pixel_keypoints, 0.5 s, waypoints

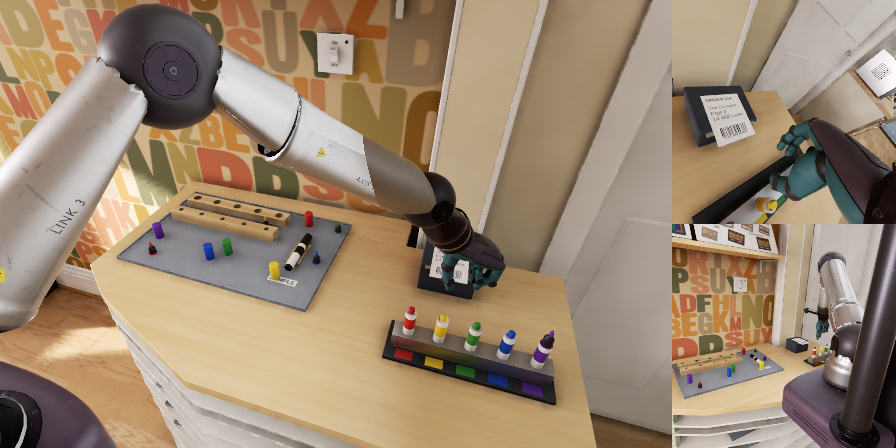R 226 103 700, -1 79 61, 96 -17 23, 34, tips 15 23 124, 24 71 125, 6 71 125, -10 40 65, -21 39 59. Base. Camera 643, 0 -80 -59

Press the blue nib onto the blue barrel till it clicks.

R528466681514544658535532666t500500500i500500500m500501500r500500501l500500500 B500500500
